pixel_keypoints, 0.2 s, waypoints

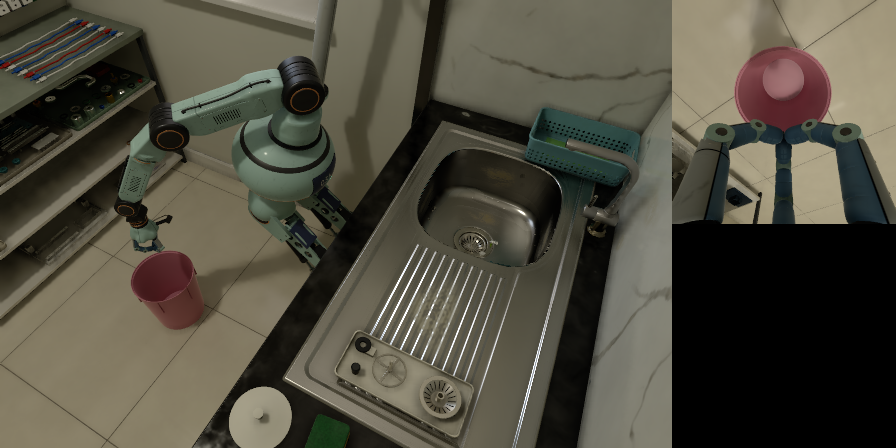R -661 91 1601, 1 64 77, -1 77 -64, 3, tips 0 -10 132, 9 5 132, -7 4 133. Base. Camera 1714, -1 -64 -77

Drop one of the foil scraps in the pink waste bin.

R307504500319530502318541498t500497500i503502500m497502500 B500500500
